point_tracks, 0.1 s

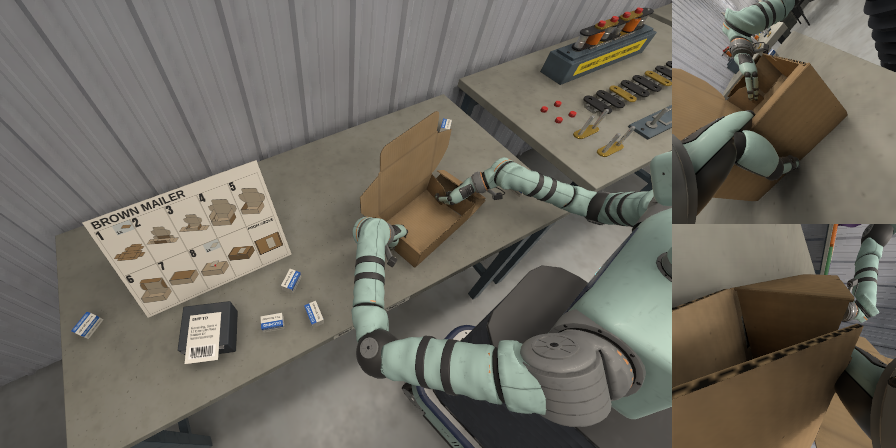R 336 -88 1095, -48 -5 87, -73 57 -37, 0, tips 13 33 104, 19 43 106, 4 42 105. L 178 63 1014, 6 52 85, -74 60 -31, 4, tips 13 -28 104, 16 -44 103, 4 -45 103. Base. Camera 896, -2 -56 -83
0: (470.1, 194.9, 0.990)
1: (441.1, 194.0, 1.098)
2: (437.3, 197.3, 1.091)
3: (0.013, 0.033, 0.104)
4: (0.019, 0.043, 0.106)
5: (0.004, 0.042, 0.105)
10: (398.6, 223.5, 0.912)
11: (391.8, 246.7, 1.011)
12: (397.2, 241.8, 1.018)
13: (0.013, -0.028, 0.104)
14: (0.016, -0.044, 0.103)
15: (0.004, -0.045, 0.103)
base: (0.000, 0.000, 0.000)

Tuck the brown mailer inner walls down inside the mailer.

0: (469.5, 195.8, 0.993)
1: (440.6, 194.7, 1.101)
2: (436.7, 198.1, 1.094)
3: (0.015, 0.060, 0.090)
4: (0.015, 0.024, 0.096)
5: (0.004, 0.036, 0.102)
10: (396.8, 227.4, 0.925)
11: (391.2, 249.3, 1.024)
12: (395.8, 245.2, 1.030)
13: (0.018, -0.062, 0.086)
14: (0.017, -0.029, 0.095)
15: (0.004, -0.039, 0.100)
